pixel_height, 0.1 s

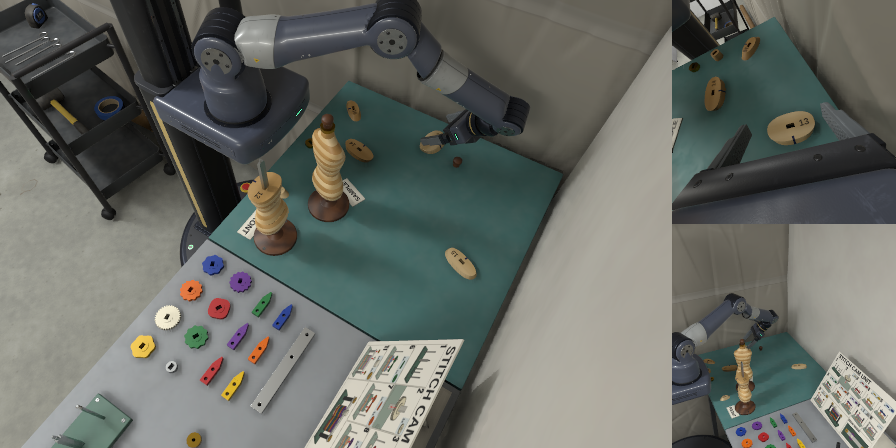R 274 921 862, -52 70 49, 68 0 73, 102. Base. Camera 986, 1 85 53, 100 -1 0

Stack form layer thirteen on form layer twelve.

R437130053500498499500 B500500500
